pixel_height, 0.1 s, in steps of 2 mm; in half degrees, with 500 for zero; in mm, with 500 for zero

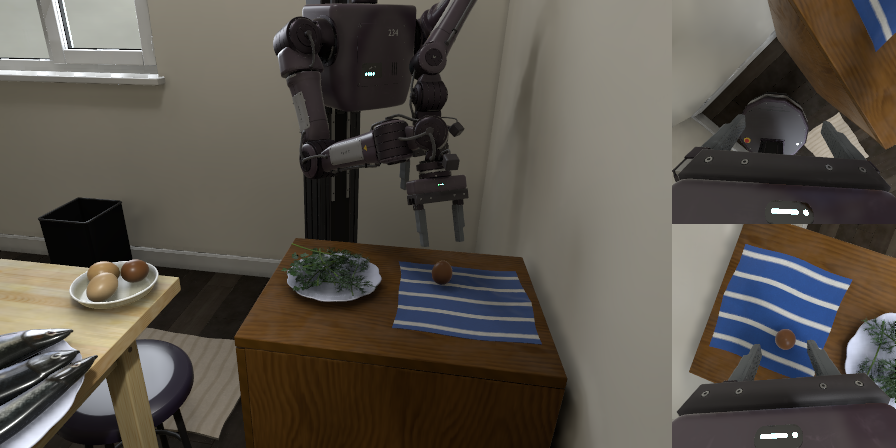R 213 405 841, 12 92 -36, -97 2 -26, 66. L 219 377 1118, 0 100 0, -83 0 -56, 110. Camera 1192, 0 41 91, 100 0 0

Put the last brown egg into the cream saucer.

R441246384500500500500 L422179407500500500500
